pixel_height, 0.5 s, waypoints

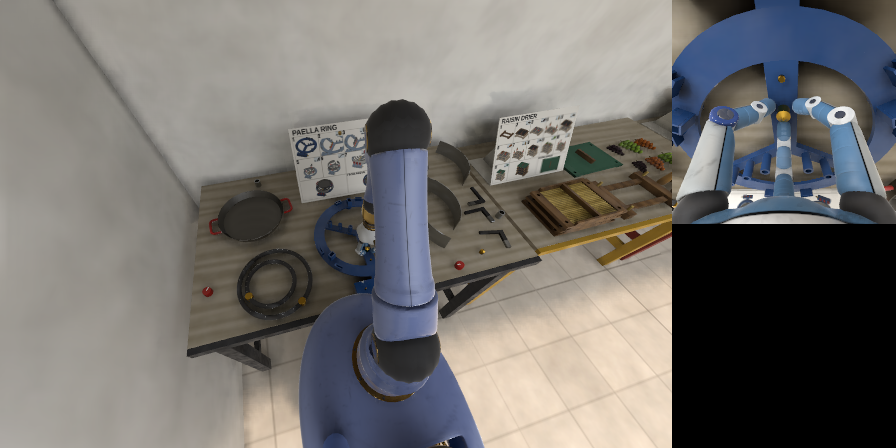R 113 763 449, 0 100 0, -95 1 31, 24, tips 0 -20 147, 17 10 147, -18 10 147. Base. Camera 808, 0 81 59, 100 0 0

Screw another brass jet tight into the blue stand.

R367247046500367500499i500500500m500500500
